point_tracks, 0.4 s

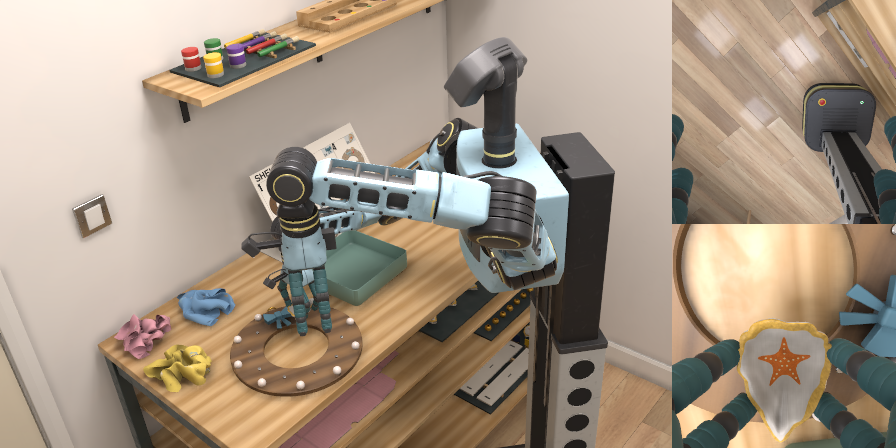R -83 201 1859, 11 84 53, -64 -35 69, 46, tips 19 -31 131, 19 32 131, -19 25 130, -19 -24 130. L -38 118 1184, 10 84 53, -9 -52 85, 112, tips 19 66 131, 19 -66 131, -19 -66 131, -19 66 131. Base. Camera 1242, -10 -84 -53
0: (294.5, 265.0, 1.795)
1: (309.7, 310.0, 1.836)
2: (293.5, 298.6, 1.881)
3: (0.019, -0.031, 0.131)
4: (0.019, 0.032, 0.131)
5: (-0.019, 0.025, 0.130)
6: (-0.019, -0.024, 0.130)
10: (300.9, 234.4, 1.121)
11: (308.4, 273.9, 1.240)
12: (313.3, 324.4, 1.128)
13: (0.019, 0.066, 0.131)
14: (0.019, -0.066, 0.131)
15: (-0.019, -0.066, 0.131)
16: (-0.019, 0.066, 0.131)
base: (0.000, 0.000, 0.000)

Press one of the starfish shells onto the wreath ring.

0: (292.3, 269.4, 1.788)
1: (305.4, 313.2, 1.834)
2: (292.6, 304.4, 1.869)
3: (0.018, -0.024, 0.130)
4: (0.019, 0.021, 0.129)
5: (-0.019, 0.020, 0.129)
6: (-0.019, -0.020, 0.130)
10: (301.5, 233.9, 1.121)
11: (308.7, 273.4, 1.240)
12: (313.8, 323.9, 1.128)
